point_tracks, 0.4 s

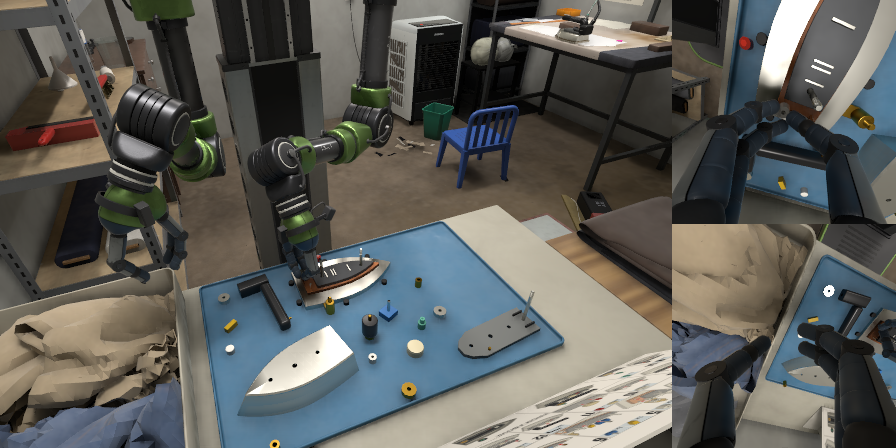R -287 67 651, 4 81 59, 66 -46 59, 29, tips 0 -24 145, 12 23 147, -12 23 147. L -68 96 838, 1 77 64, 58 52 -63, 1, tips 0 11 145, 12 -13 146, -12 -2 145. Base. Camera 1419, -4 -81 -59
0: (130.4, 202.4, 0.581)
1: (141.1, 273.5, 0.637)
2: (169.6, 257.3, 0.666)
3: (0.000, -0.024, 0.145)
4: (0.012, 0.023, 0.147)
5: (-0.012, 0.023, 0.147)
10: (298.0, 225.2, 0.761)
11: (304.6, 272.7, 0.832)
12: (299.1, 266.7, 0.845)
13: (0.000, 0.011, 0.145)
14: (0.012, -0.013, 0.146)
15: (-0.012, -0.002, 0.145)
base: (0.000, 0.000, 0.000)

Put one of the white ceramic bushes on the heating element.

0: (130.5, 202.4, 0.581)
1: (141.0, 273.6, 0.637)
2: (169.7, 257.3, 0.666)
4: (0.012, 0.023, 0.146)
5: (-0.012, 0.023, 0.146)
10: (298.7, 228.4, 0.766)
11: (305.0, 275.3, 0.836)
12: (299.9, 269.6, 0.849)
13: (0.000, 0.008, 0.144)
14: (0.012, -0.007, 0.144)
